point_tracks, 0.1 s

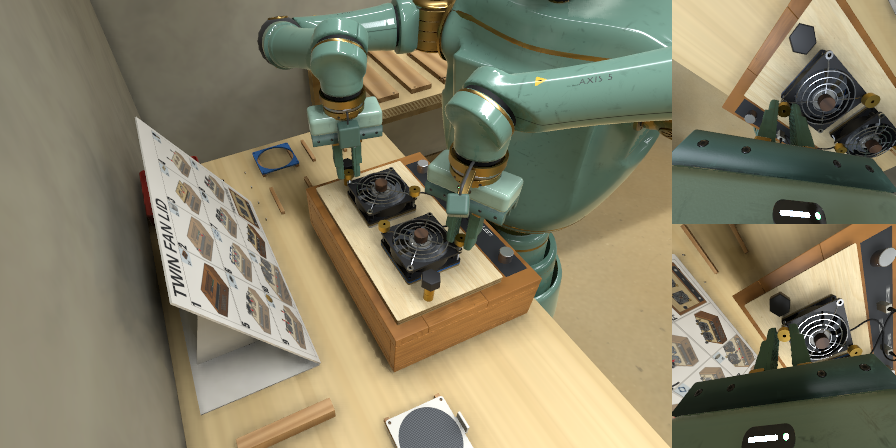R 21 -94 773, 8 69 72, 98 -17 6, 17. L 182 18 650, 6 70 71, -77 -42 48, 17. Base. Camera 660, -6 -70 -71
0: (342.7, 107.3, 0.687)
1: (336.7, 170.1, 0.772)
2: (357.6, 166.7, 0.774)
10: (474.0, 170.2, 0.565)
11: (449.5, 230.0, 0.659)
12: (472.4, 240.9, 0.642)
base: (0.000, 0.000, 0.000)

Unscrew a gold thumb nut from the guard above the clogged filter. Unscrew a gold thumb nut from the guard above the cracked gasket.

0: (342.0, 105.0, 0.684)
1: (340.3, 167.8, 0.769)
2: (351.7, 166.0, 0.770)
10: (474.1, 167.8, 0.564)
11: (454.8, 230.2, 0.654)
12: (467.3, 236.1, 0.644)
